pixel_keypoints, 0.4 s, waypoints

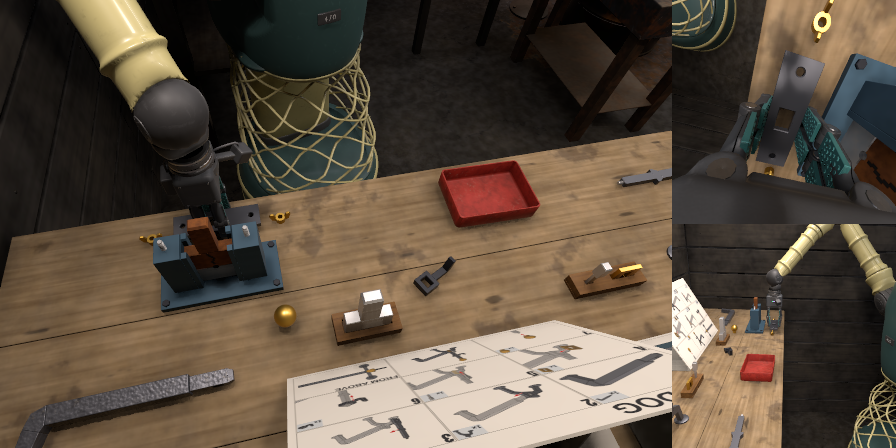R -206 -11 715, -1 54 84, 21 82 -53, 42. Base. Camera 629, 1 -54 -84

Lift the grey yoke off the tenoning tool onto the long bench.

R363429520379466524383523512 B500500500
